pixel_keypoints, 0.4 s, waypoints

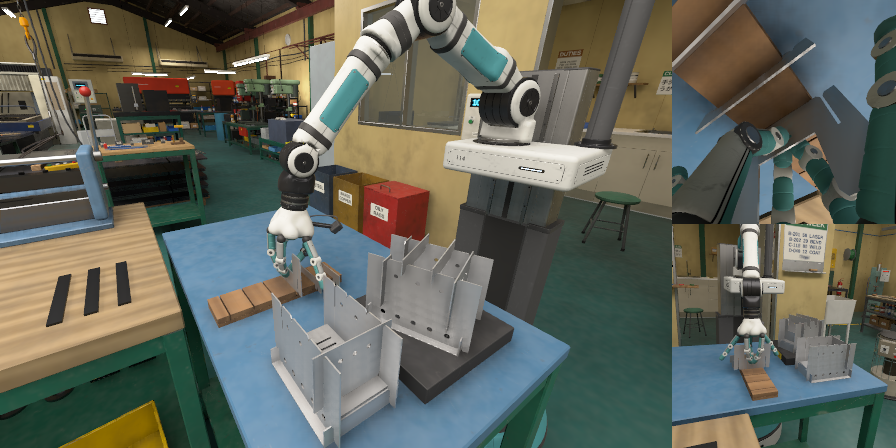R -112 105 720, -14 95 29, -81 6 -58, 0, tips 0 -6 145, 104 -33 137, 6 6 148, -6 6 147, -104 -34 137. Base. Camera 427, 0 -93 -38

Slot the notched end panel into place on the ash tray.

R455468469455545473446548462t500511493i489503507m490488491r509489491l503501502 B500500500
